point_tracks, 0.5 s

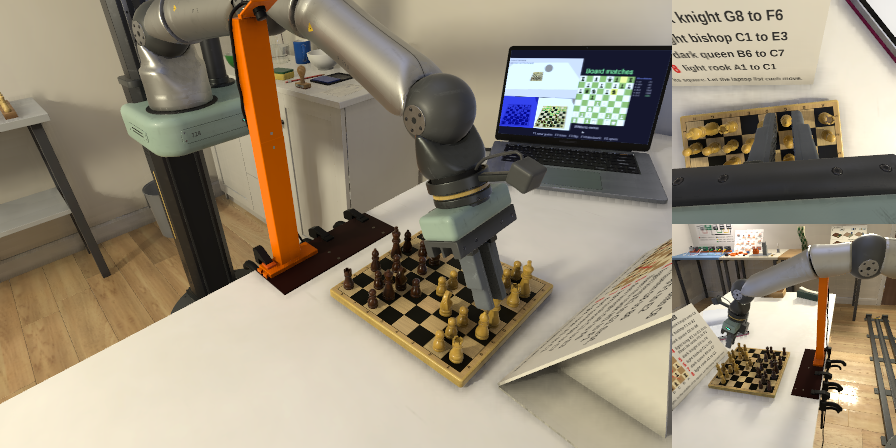R 184 83 493, 33 92 21, -76 39 -52, 15. Camera 1169, -7 -85 -53
0: (462.4, 199.1, 0.467)
1: (496.5, 285.9, 0.502)
2: (479.9, 299.9, 0.484)

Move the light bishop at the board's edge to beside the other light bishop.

0: (460.8, 211.0, 0.475)
1: (494.6, 295.6, 0.510)
2: (478.3, 309.8, 0.491)
